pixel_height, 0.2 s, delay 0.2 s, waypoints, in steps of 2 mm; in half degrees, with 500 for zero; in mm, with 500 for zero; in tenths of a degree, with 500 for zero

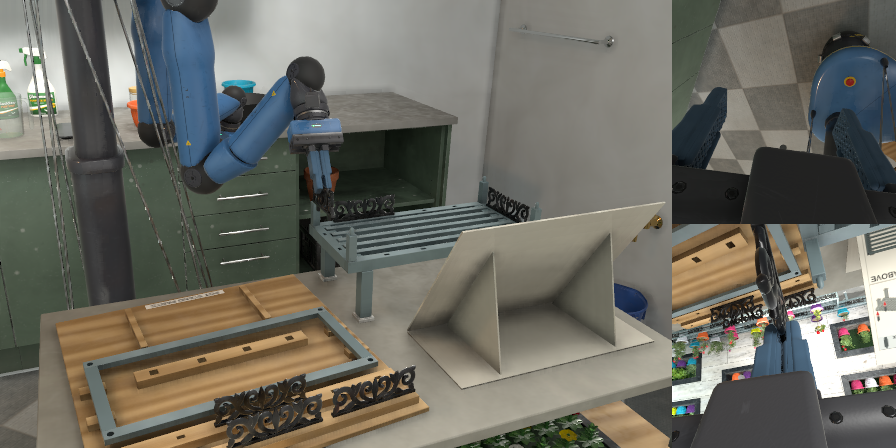R -18 374 1138, 17 79 -59, 96 -1 27, 6. L -359 592 1990, -25 97 5, 67 21 -71, 94. Base. Camera 1492, 1 37 93, 100 -2 0

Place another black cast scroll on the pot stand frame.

R335190545507487499494 L219164450 B500500500
